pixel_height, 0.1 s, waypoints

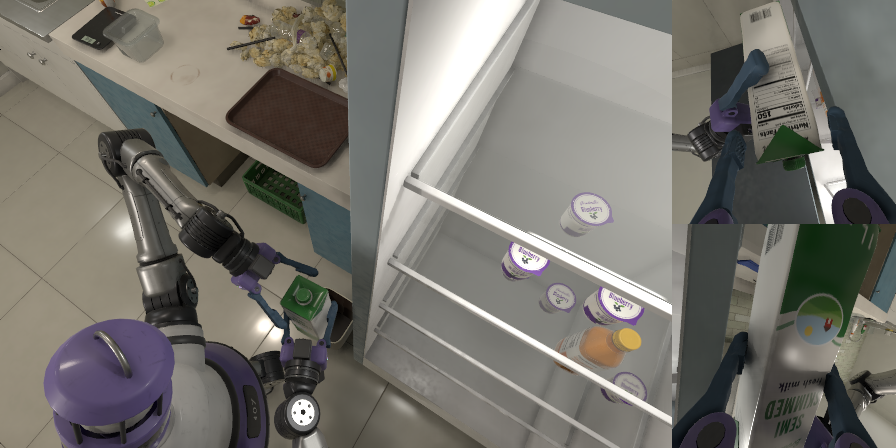R -89 813 215, 7 20 98, -100 0 7, 80. L -109 737 217, 67 64 -37, 48 0 88, 100. Camera 1010, -4 89 45, 100 4 0

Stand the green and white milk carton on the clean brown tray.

R309307199499501500491 L304303256500500500500
